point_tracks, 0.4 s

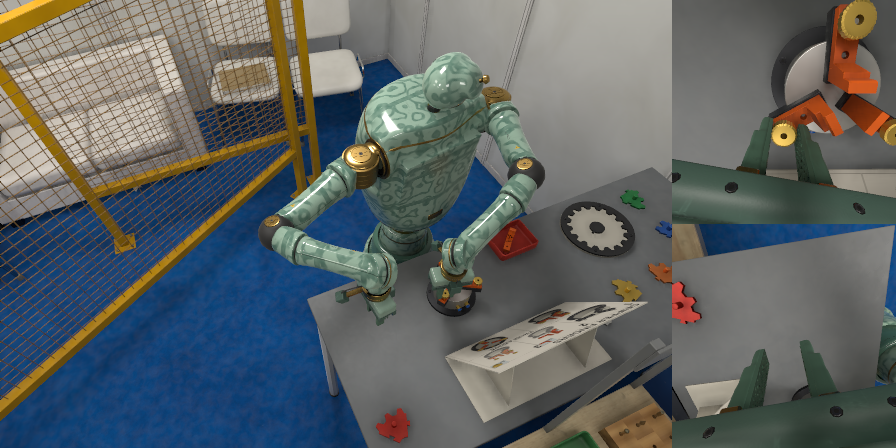R 102 231 1135, 6 61 79, -46 -68 57, 35. L 316 200 1275, 4 61 79, 99 -14 6, 25. Base. Camera 2093, -5 -62 -79
0: (375.3, 289.8, 1.041)
1: (380.0, 321.6, 1.120)
2: (369.2, 304.6, 1.151)
10: (451.5, 270.8, 1.180)
11: (451.8, 291.2, 1.277)
12: (436.8, 293.6, 1.274)
base: (0.000, 0.000, 0.000)

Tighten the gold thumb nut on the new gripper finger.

0: (375.3, 289.9, 1.041)
1: (380.1, 321.7, 1.120)
2: (369.3, 304.7, 1.151)
10: (451.5, 271.0, 1.180)
11: (453.4, 291.2, 1.277)
12: (435.1, 294.1, 1.273)
